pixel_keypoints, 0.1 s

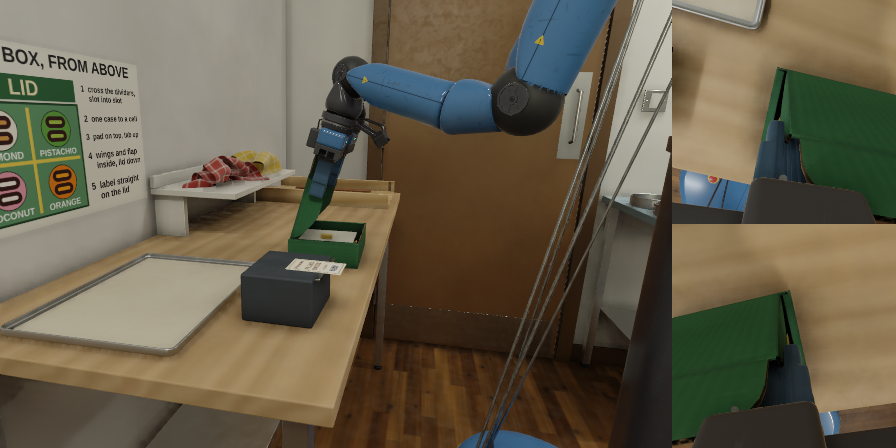R -13 -103 999, -30 91 28, 19 -23 95, 3. L -37 -68 853, -30 91 28, 11 -26 96, 3. Base. Camera 1100, 3 -97 -24

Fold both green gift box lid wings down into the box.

R512361500494436497496433504 L503365499484449502482453496 B500500500
